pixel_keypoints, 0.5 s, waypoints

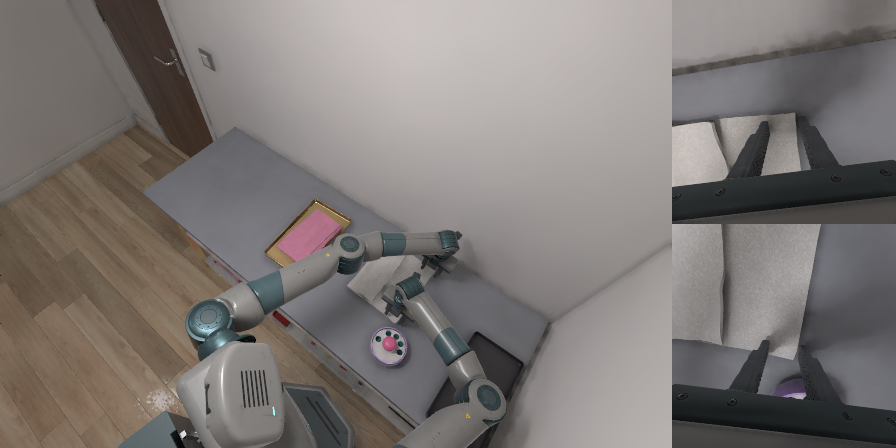R 211 335 1293, -4 52 85, 77 56 -30, 46. L 368 181 1395, 3 46 89, 78 55 -31, 46. Base. Camera 1283, -1 -56 -83

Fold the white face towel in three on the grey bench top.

R563621505549628505564645505 L598552505598576505584561505 B500500500
